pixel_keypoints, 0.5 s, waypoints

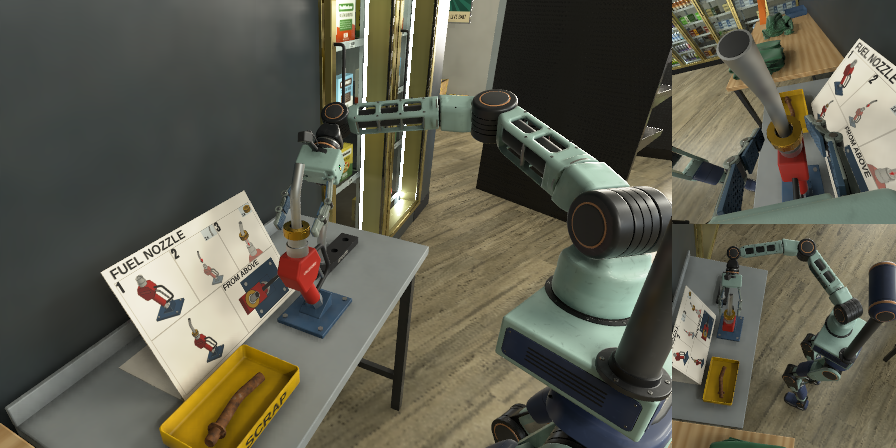R -80 -2 924, -29 87 -40, -94 -18 31, 73. Camera 720, 0 -88 -47

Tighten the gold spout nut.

R478428499480503500441491500
